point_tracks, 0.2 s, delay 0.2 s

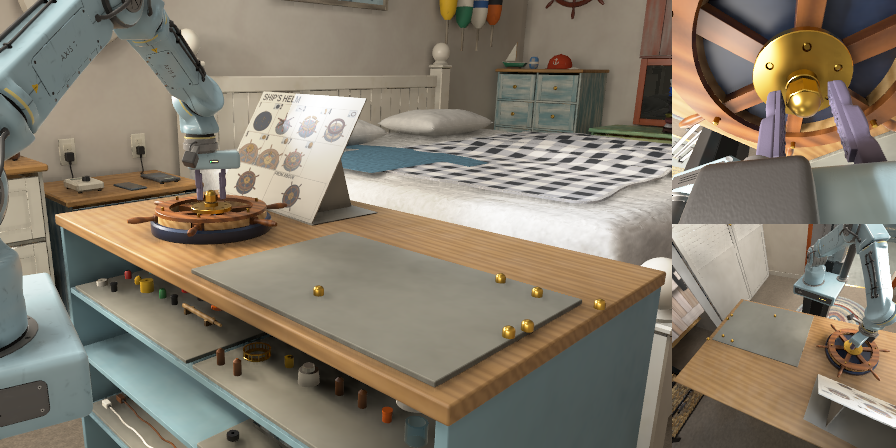R -276 -63 1249, 0 97 24, 98 -5 21, 34. Base. Camera 332, 1 -97 -25
0: (199.2, 134.6, 1.219)
1: (188.8, 193.2, 1.243)
2: (215.3, 192.2, 1.254)
base: (0.000, 0.000, 0.000)

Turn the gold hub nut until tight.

0: (201.8, 135.2, 1.209)
1: (195.6, 196.0, 1.216)
2: (213.6, 191.5, 1.261)
